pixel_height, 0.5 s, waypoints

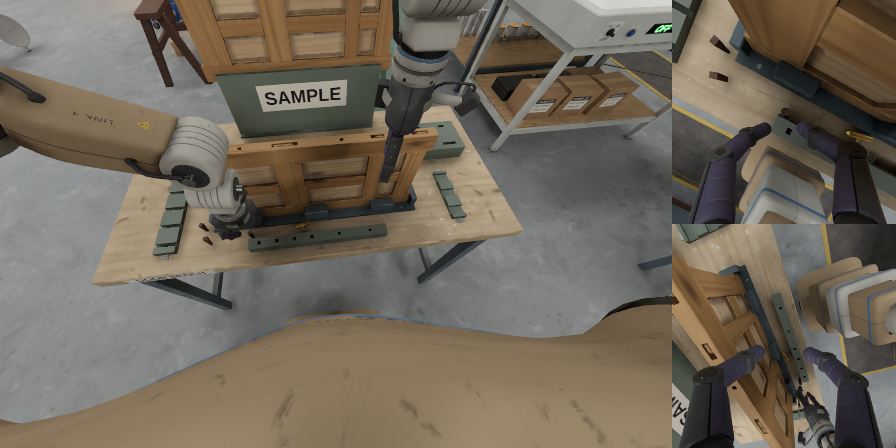R 90 297 286, -3 100 1, -24 0 -97, 45, tips 0 -31 146, 0 30 146. L -233 519 267, -16 97 19, 79 1 62, 29, tips 0 23 146, 0 -23 147. Base. Camera 609, 0 88 48, 100 0 0

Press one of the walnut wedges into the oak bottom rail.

R386161312500500500501t500499500i500501500 L245228086502498500501t500501500i500500500
